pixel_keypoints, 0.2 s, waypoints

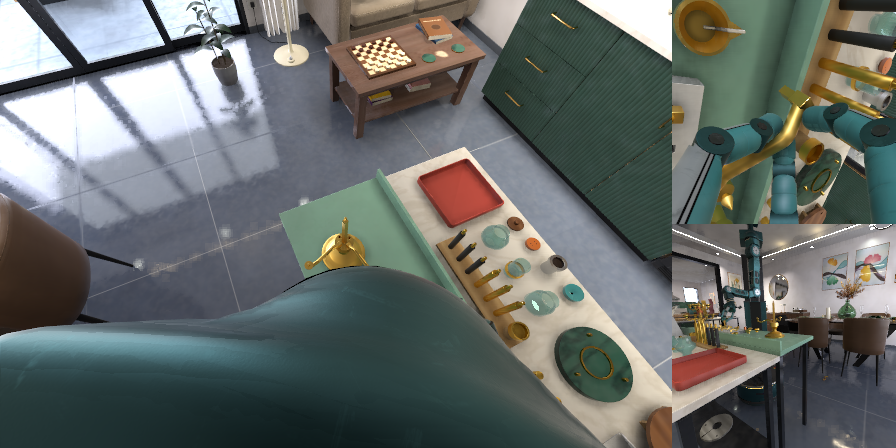R 323 252 783, 47 4 88, 83 -35 -43, 13, tips 0 -10 155, 22 13 152, -7 4 153. Base. Camera 1700, 0 -46 -89

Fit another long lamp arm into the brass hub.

R613654501614636499621632507t500503498i499499500m503498499 B500500500
